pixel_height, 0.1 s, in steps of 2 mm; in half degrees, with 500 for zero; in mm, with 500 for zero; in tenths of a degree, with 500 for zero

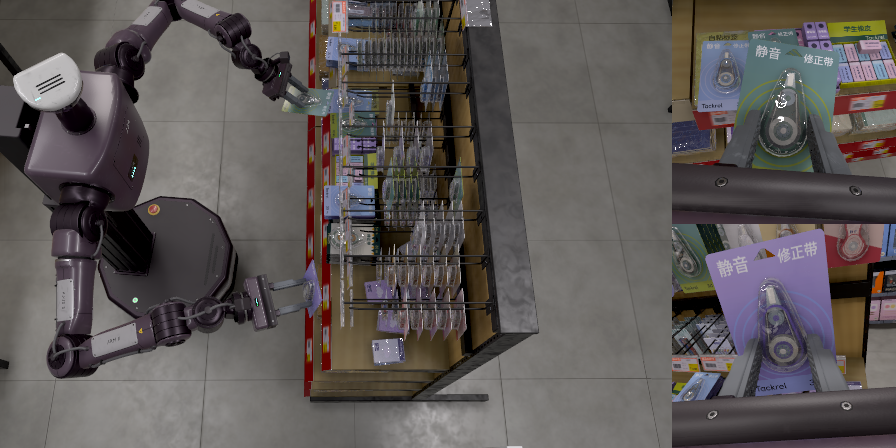R -50 1273 337, 94 18 28, 26 11 -96, 40. L -76 1497 988, 70 70 -14, -19 -1 -98, 41. Base. Camera 2490, 2 93 37, 100 -2 0

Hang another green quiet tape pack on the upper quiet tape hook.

R303292608500500500494 L299105509497505491493 B500500500
